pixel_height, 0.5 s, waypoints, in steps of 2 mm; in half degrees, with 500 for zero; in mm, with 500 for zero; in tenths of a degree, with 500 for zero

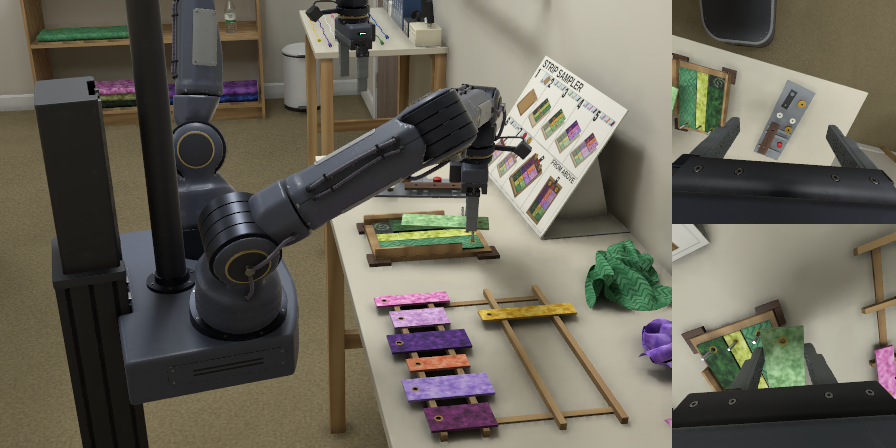R 248 692 1463, 0 100 0, -13 0 -99, 50. L 30 503 1766, 0 100 0, -30 0 96, 110. Base. Camera 1629, -1 43 90, 100 1 0

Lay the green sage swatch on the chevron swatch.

R465215461500472500495 L352077563500500500500 B500500500
